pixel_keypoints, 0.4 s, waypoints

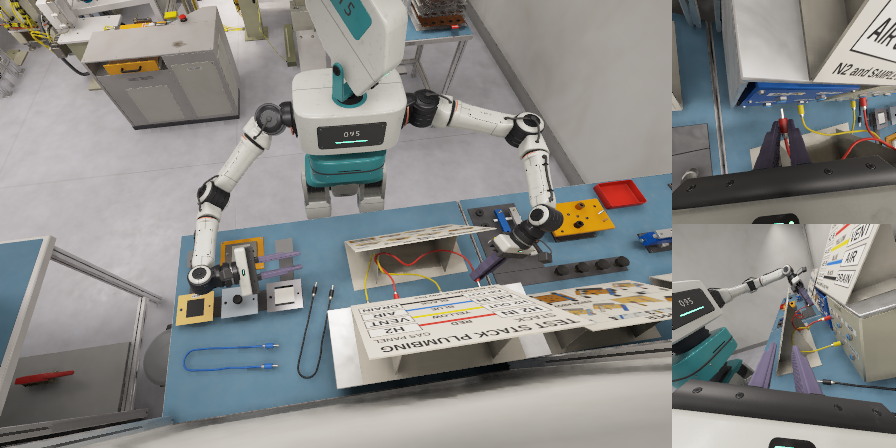R -115 106 887, 93 -16 33, 16 99 5, 28. L 444 163 955, -43 69 59, -86 -10 -50, 14. Base. Camera 1060, -1 -46 -89

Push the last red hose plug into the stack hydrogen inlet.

L669541495638577499641578492 B500500500
